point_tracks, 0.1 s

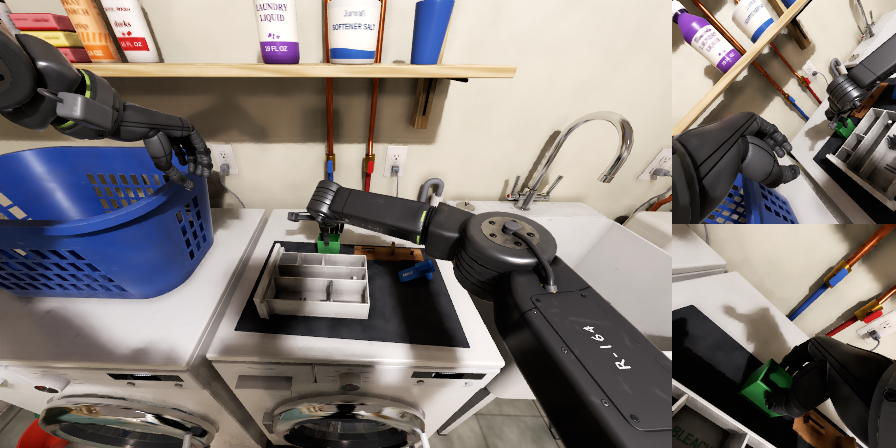R -23 39 637, 0 80 60, 7 -59 80, 34, tips 13 17 104, 18 63 105, 3 63 105, -10 63 102, -23 60 92. L -212 -72 338, 7 68 73, -32 71 -63, 18, tips 13 -24 105, 18 -55 105, 4 -55 105, -10 -55 102, -23 -57 91. Base. Camera 480, 0 -80 -59
0: (325.8, 200.2, 0.565)
1: (325.8, 243.0, 0.615)
2: (327.7, 230.8, 0.658)
3: (0.013, 0.017, 0.104)
4: (0.018, 0.063, 0.105)
5: (0.003, 0.063, 0.105)
6: (-0.010, 0.063, 0.102)
7: (-0.023, 0.060, 0.092)
10: (138.2, 85.9, 0.251)
11: (185.1, 183.1, 0.326)
12: (203.2, 168.5, 0.350)
13: (0.013, -0.024, 0.105)
14: (0.018, -0.055, 0.105)
15: (0.004, -0.055, 0.105)
16: (-0.010, -0.055, 0.102)
17: (-0.023, -0.057, 0.091)
base: (0.000, 0.000, 0.000)

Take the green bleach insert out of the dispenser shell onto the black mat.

0: (325.9, 201.5, 0.567)
1: (326.1, 242.2, 0.623)
2: (327.5, 233.4, 0.654)
3: (0.013, 0.034, 0.100)
4: (0.018, 0.054, 0.104)
5: (0.003, 0.058, 0.104)
6: (-0.011, 0.061, 0.102)
10: (138.0, 85.9, 0.251)
11: (184.9, 183.1, 0.326)
12: (203.1, 168.5, 0.350)
15: (0.004, -0.056, 0.105)
